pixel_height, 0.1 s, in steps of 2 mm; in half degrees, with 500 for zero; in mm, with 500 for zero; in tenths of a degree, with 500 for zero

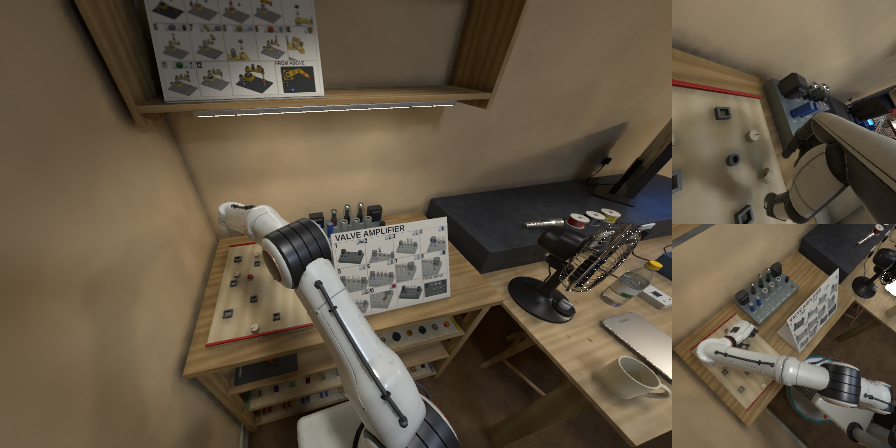R -185 661 635, 25 94 -21, 68 -2 74, 44, tips 21 20 177, 21 109 178, 9 62 106, -15 57 94, -30 56 84. Base. Camera 1545, 0 61 79, 100 0 0

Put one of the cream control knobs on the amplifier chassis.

R289258441489499489487t500509500i500488500m500500500r500500500l500500499 B500500500
